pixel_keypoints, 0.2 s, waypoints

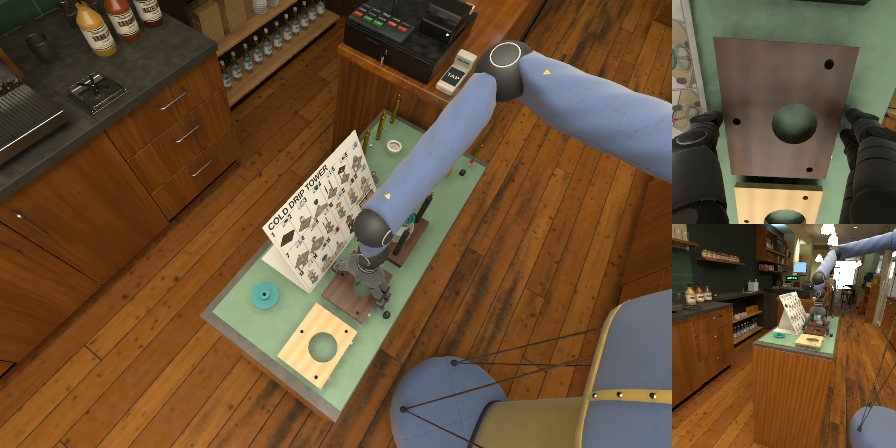R 70 187 1078, -8 47 88, 82 53 -21, 152, tips 0 -93 176, 15 91 178, -15 91 178. Base. Camera 1910, 8 -47 -88

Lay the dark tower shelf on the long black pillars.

R527569500500567499544612501t500505500i500494500m500494500 B500500500
